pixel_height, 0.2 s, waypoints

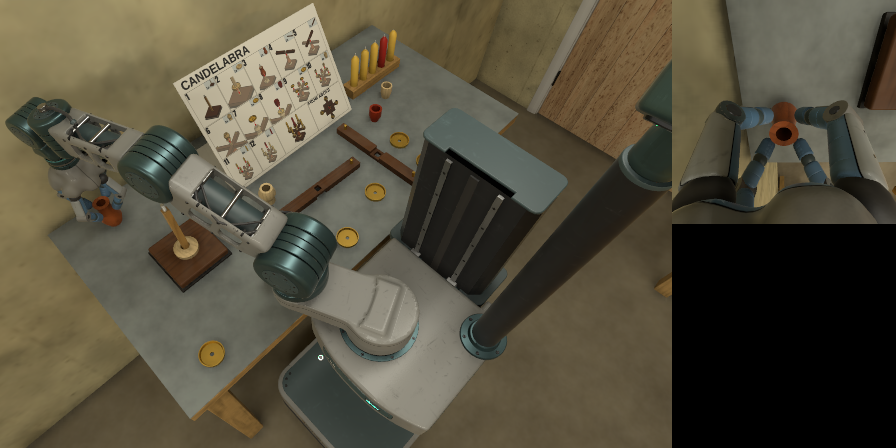R -534 861 571, 0 100 0, 0 0 -100, 46, tips 0 -32 158, 32 0 158, 0 33 158, -32 0 158. Base. Camera 938, 1 86 52, 100 -1 0

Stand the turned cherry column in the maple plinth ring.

R100202077500500500491t500505500i495500500m500495500r506500500 B500500500
